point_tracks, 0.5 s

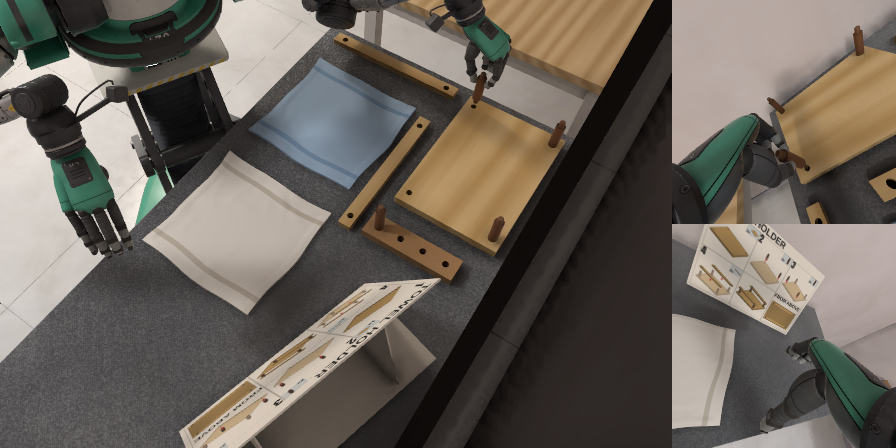R -364 -11 1014, 0 51 86, 46 76 -46, 96, tips 15 -12 123, 21 106 124, 4 106 125, -13 107 122, -28 104 102. L 308 -304 1306, 2 54 84, -82 -47 33, 6, tips 16 -32 124, 15 -63 125, 6 -43 68, -10 -42 61, -22 -40 55. Base. Camera 1077, 0 -51 -86
0: (87.6, 174.3, 0.911)
1: (102.9, 190.4, 1.040)
2: (123.5, 244.1, 0.987)
3: (0.015, -0.012, 0.123)
4: (0.021, 0.106, 0.124)
5: (0.004, 0.106, 0.125)
6: (-0.013, 0.107, 0.122)
7: (-0.028, 0.104, 0.102)
10: (491.1, 33.8, 1.206)
11: (474.9, 76.8, 1.311)
12: (486.0, 81.6, 1.302)
13: (0.016, -0.032, 0.124)
14: (0.015, -0.063, 0.125)
15: (0.006, -0.043, 0.068)
16: (-0.010, -0.042, 0.061)
17: (-0.022, -0.040, 0.055)
base: (0.000, 0.000, 0.000)

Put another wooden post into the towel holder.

0: (87.5, 174.4, 0.910)
1: (102.9, 190.6, 1.040)
2: (123.5, 244.3, 0.987)
10: (490.5, 34.1, 1.208)
11: (476.2, 77.6, 1.312)
12: (484.6, 81.3, 1.305)
13: (0.015, -0.037, 0.123)
14: (0.016, -0.057, 0.124)
15: (0.006, -0.044, 0.067)
16: (-0.010, -0.042, 0.059)
17: (-0.022, -0.040, 0.054)
